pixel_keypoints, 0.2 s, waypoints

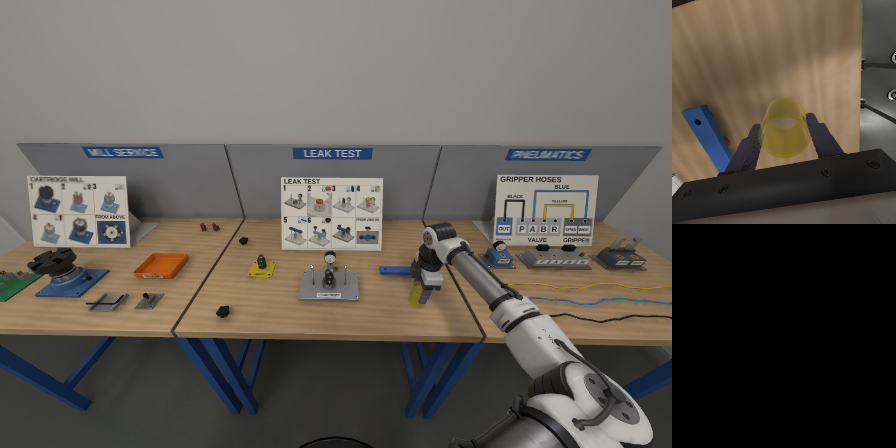R 267 214 714, -1 82 57, -2 57 -82, 57. Base. Head 0 34. Camera 620, 0 -82 -57

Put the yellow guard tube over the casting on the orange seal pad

R580541474570572472575597482 B500500500
